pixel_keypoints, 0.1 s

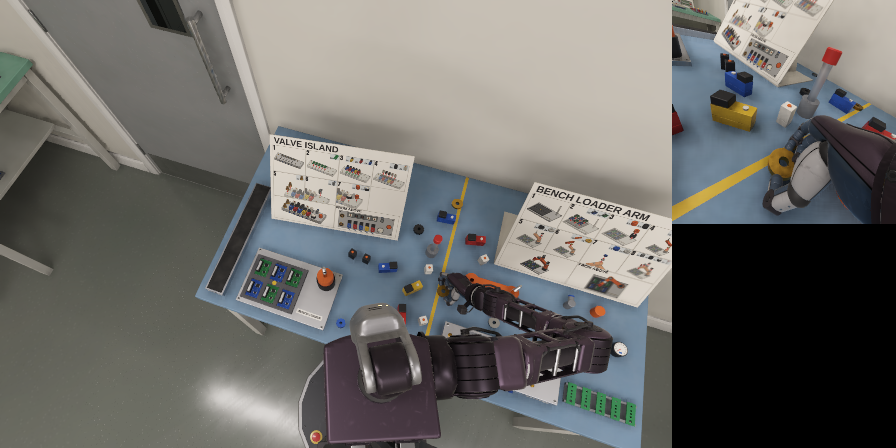R 323 205 1275, -37 46 81, -23 -89 40, 21, tips 14 14 90, 14 60 91, 5 36 62, -8 34 56, -18 33 50. Base. Camera 2076, -3 -41 -91

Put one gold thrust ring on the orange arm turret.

R628578501605605503603593498t499505499i501496498m500500497r500500497l500500498 B500500500
